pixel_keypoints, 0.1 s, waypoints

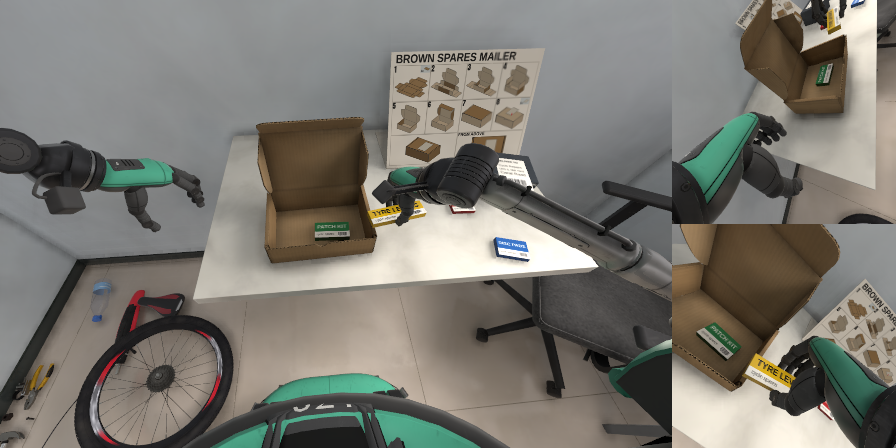R 126 -28 541, -1 58 82, -23 -80 56, 31, tips 16 21 124, 21 67 126, 4 68 125, -13 69 121, -28 63 109. L -304 -22 490, -1 60 80, -68 58 -44, 70, tips 15 -4 124, 21 -90 125, 4 -89 125, -13 -90 122, -27 -90 109. Base. Head -5 48. Camera 534, 1 -59 -80

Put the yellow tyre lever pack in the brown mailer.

R519421493516496501513474488t500517497i499491498m500494498r500498499l500501500 L303409499320500504361464497t500499500i500501500m500500500r500499500l500500500 B500500500 E498500
